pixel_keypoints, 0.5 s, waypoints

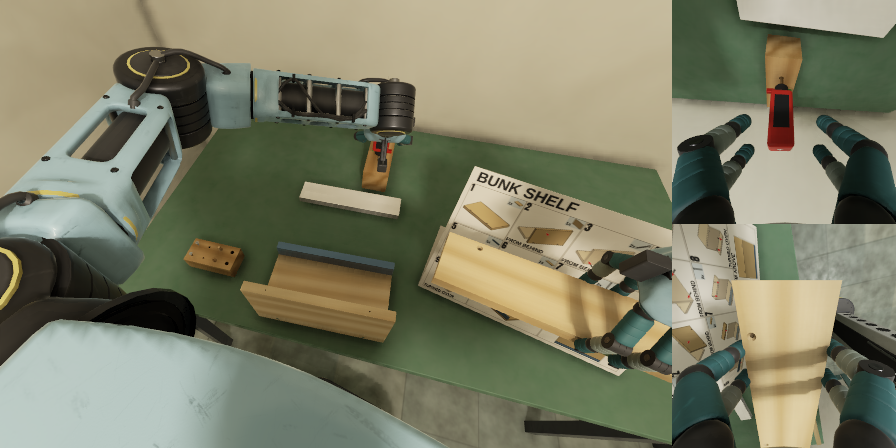R 331 114 369, -4 53 85, -44 75 -49, 72, tips 19 -42 130, 19 47 131, -19 46 131, -19 -42 131. L 105 -207 672, 9 -15 98, -99 -11 7, 67, tips 19 41 132, 19 -42 131, -19 -42 131, -19 41 131. Base. Head 27 56. Camera 673, 0 -55 -83

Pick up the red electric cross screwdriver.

R864582496765595488765680508t500541489i500437475m500437475r500558473 L549343628527354606564359606t500500500i500500500m500500500r500500500 B500500500
